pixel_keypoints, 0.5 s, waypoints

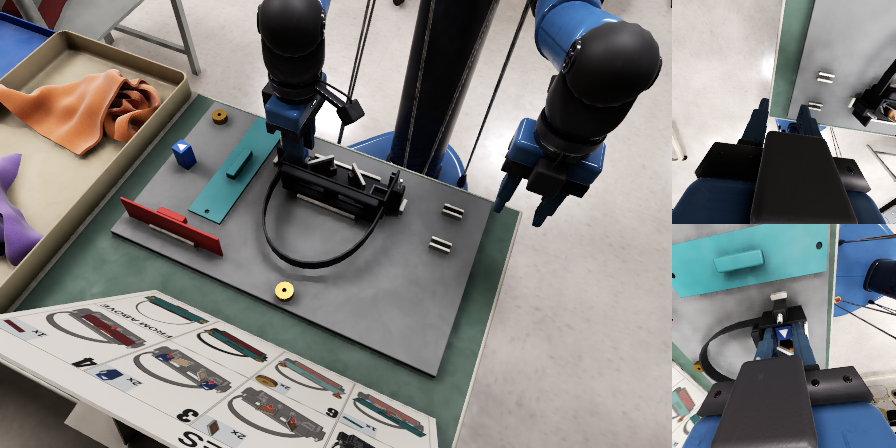R -56 -117 721, -2 51 86, 41 -78 47, 26. L 245 -23 616, -4 56 83, -91 -36 19, 42. Base. Camera 632, 3 -51 -86

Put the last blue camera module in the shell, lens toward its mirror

R440258438440372446455341448 B500500500
